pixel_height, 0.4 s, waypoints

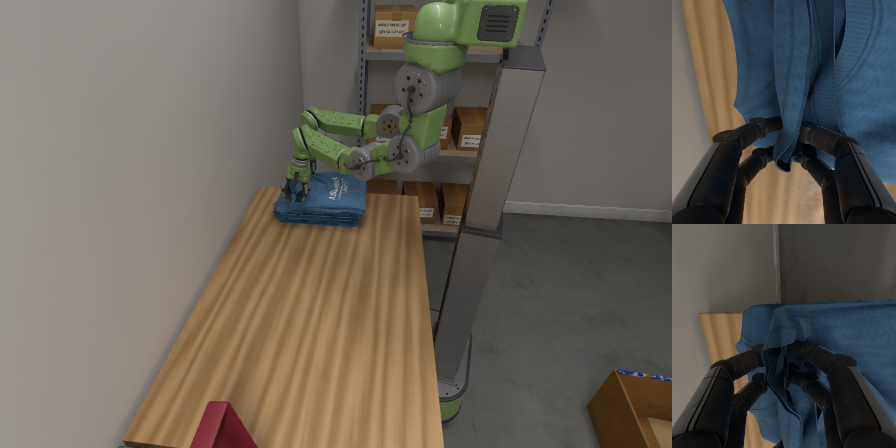R -144 775 1399, -20 98 2, 97 21 -12, 2, tips 19 -9 145, 18 9 144, -18 9 144, -18 -9 144. L -164 775 1227, -21 98 3, 97 21 -12, 2, tips 17 10 145, 18 -8 144, -18 -8 144, -18 10 144. Base. Camera 868, 0 59 81, 100 0 0

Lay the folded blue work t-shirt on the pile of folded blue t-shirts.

R301175089500500500498t499520489i500470481m500471483r500529483 L292198088500500500498t501479489i500529483m500529482r500470482 B500500500
